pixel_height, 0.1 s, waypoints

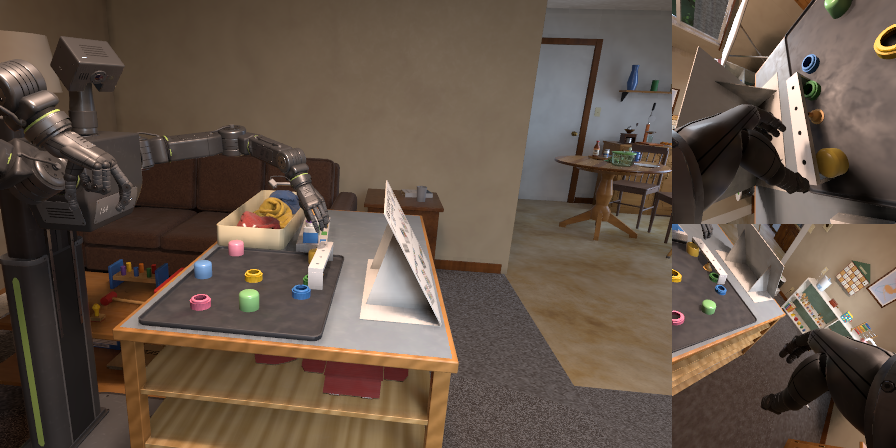R -376 188 729, 0 100 0, 98 0 18, 56, tips 13 5 105, 20 74 105, 5 74 105, -9 34 55, -18 33 50. L -53 383 1346, 25 94 23, -42 -11 90, 69, tips 13 2 105, 17 -80 105, 3 -80 105, -10 -80 103, -23 -78 90. Base. Camera 521, 1 27 96, 100 -4 0

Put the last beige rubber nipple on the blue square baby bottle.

R097203332500500500501t499499500i500500500r500500500l501500499 L309231116497530473499t500500500i500500500m500500500r500500500l500497499 B500501500
